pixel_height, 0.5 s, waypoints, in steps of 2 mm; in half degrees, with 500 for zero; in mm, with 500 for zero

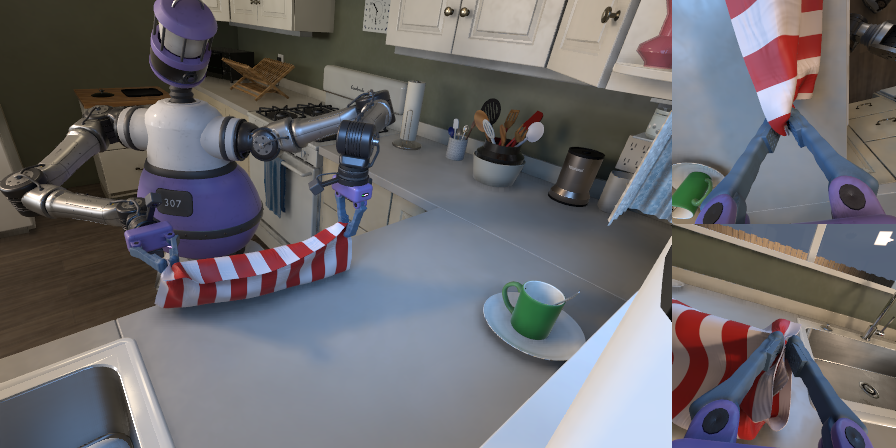R -289 429 577, 63 1 -77, -77 0 -63, 4. L 55 421 730, 0 100 1, -60 -1 80, 4. Camera 1471, 3 49 87, 100 -7 0

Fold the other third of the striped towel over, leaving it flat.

R181306488522500518502 L360265492499500500497
